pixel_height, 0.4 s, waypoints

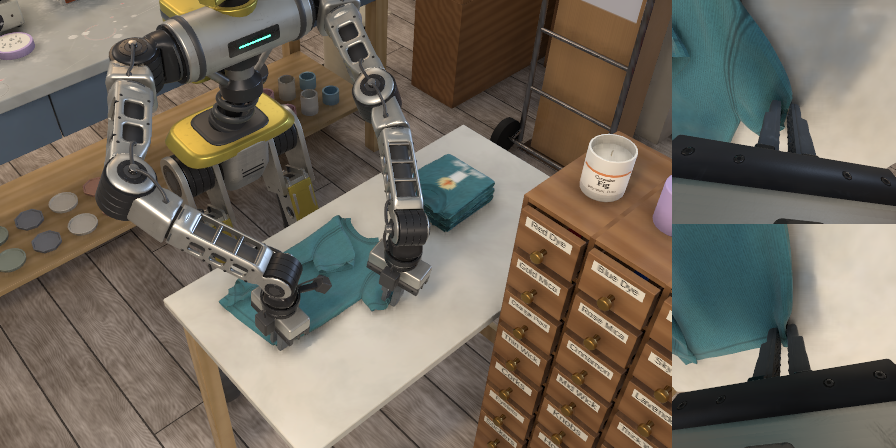R -134 1125 853, -9 99 11, 66 15 -74, 10. L 80 1125 954, -13 99 8, 82 15 -55, 10. Base. Camera 1139, -2 70 72, 100 2 0

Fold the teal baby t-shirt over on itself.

R276338011503500504497 L386295011503500503497 B500500500
